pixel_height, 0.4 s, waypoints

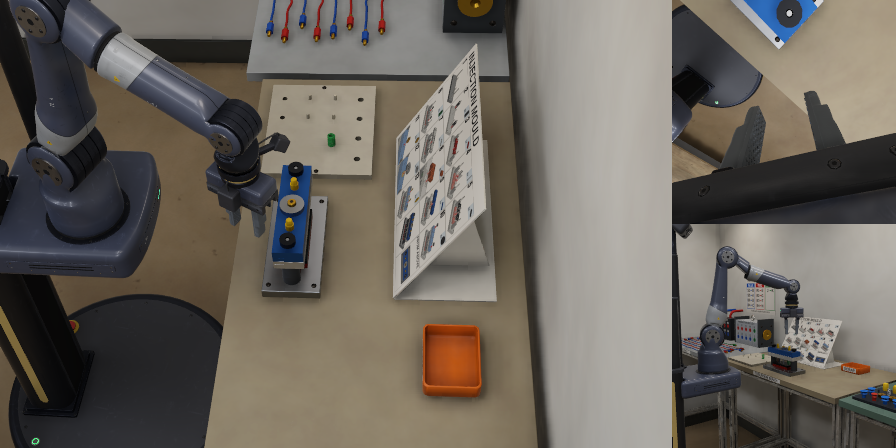R -197 1287 1083, -1 100 -1, 85 0 -53, 40. Base. Camera 1523, -3 77 64, 100 4 0

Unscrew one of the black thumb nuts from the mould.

R286219196500567499500
